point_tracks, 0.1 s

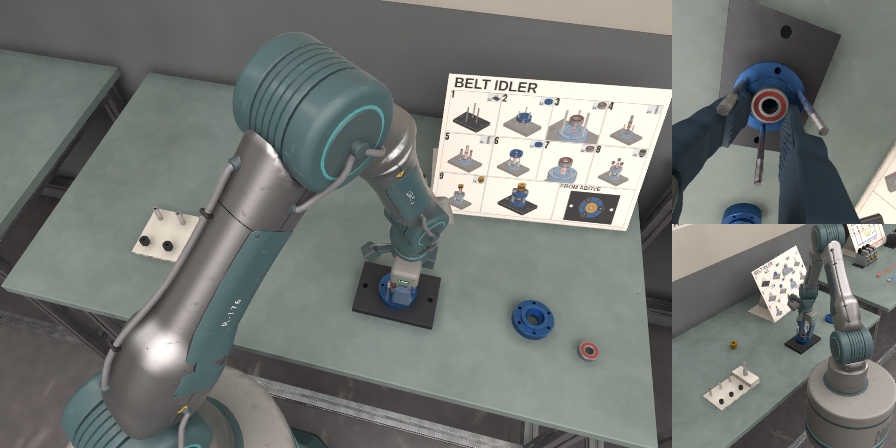R 138 106 991, 6 48 88, 26 -86 45, 34. Base. Camera 938, -3 -56 -83
0: (409.4, 250.7, 0.885)
1: (402.5, 289.5, 0.979)
2: (408.0, 264.7, 1.003)
base: (0.000, 0.000, 0.000)

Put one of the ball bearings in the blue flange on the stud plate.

0: (409.5, 250.7, 0.886)
1: (401.8, 293.0, 0.976)
2: (408.8, 261.3, 1.006)
